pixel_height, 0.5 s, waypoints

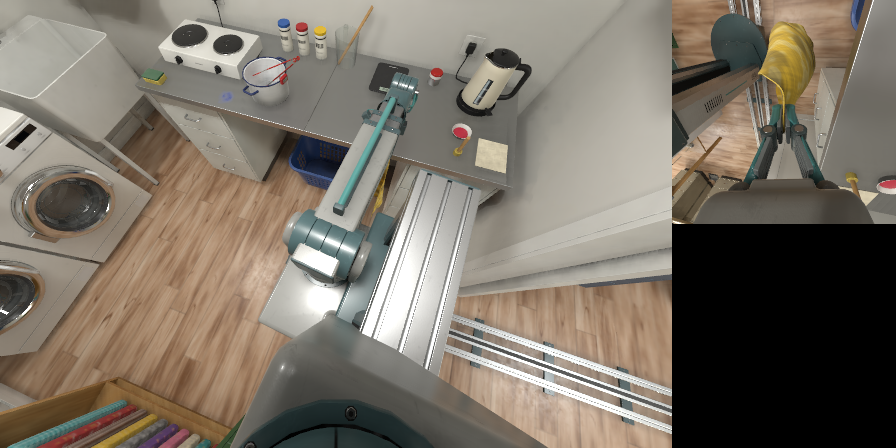R 181 691 567, -7 98 -17, 29 18 94, 2. Base. Camera 825, 0 93 36, 100 0 0

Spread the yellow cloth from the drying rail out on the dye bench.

R397158101490502502498 B500500500
